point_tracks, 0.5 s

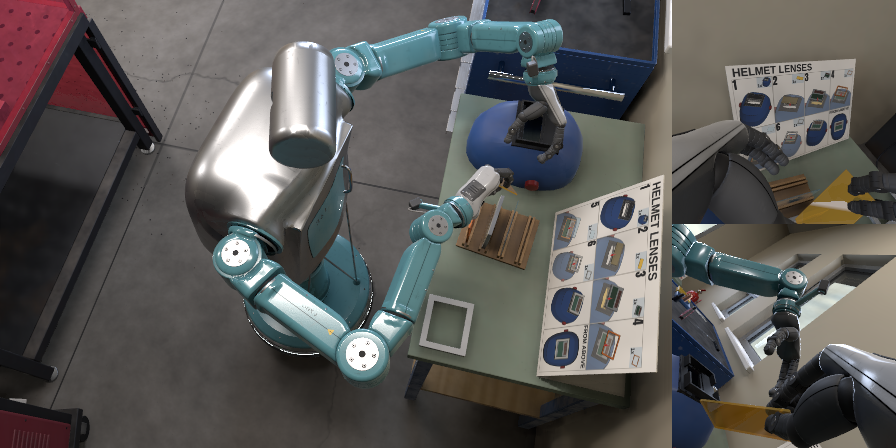R 347 -84 1253, 64 -2 77, 46 -79 -41, 0, tips 15 39 124, 22 51 126, 4 53 125. L 406 -163 1258, -47 79 40, -88 -46 -12, 70, tips 15 -4 124, 21 -89 125, 4 -90 125. Base. Camera 2244, -6 -40 -91
0: (472.3, 181.5, 1.161)
1: (495.8, 187.0, 1.257)
2: (501.3, 179.4, 1.249)
3: (0.015, 0.039, 0.124)
4: (0.022, 0.051, 0.126)
5: (0.004, 0.053, 0.125)
10: (560.6, 97.4, 1.209)
11: (507.8, 136.5, 1.252)
12: (543.4, 156.6, 1.263)
13: (0.015, -0.004, 0.124)
14: (0.021, -0.089, 0.125)
15: (0.004, -0.090, 0.125)
base: (0.000, 0.000, 0.000)

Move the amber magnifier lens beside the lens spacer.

0: (472.3, 181.5, 1.161)
1: (495.7, 187.0, 1.257)
2: (501.2, 179.3, 1.249)
3: (0.017, 0.055, 0.118)
4: (0.020, 0.040, 0.121)
5: (0.004, 0.049, 0.123)
10: (543.0, 117.0, 1.236)
11: (493.2, 156.5, 1.273)
12: (528.9, 175.4, 1.283)
13: (0.015, -0.005, 0.124)
15: (0.004, -0.089, 0.125)
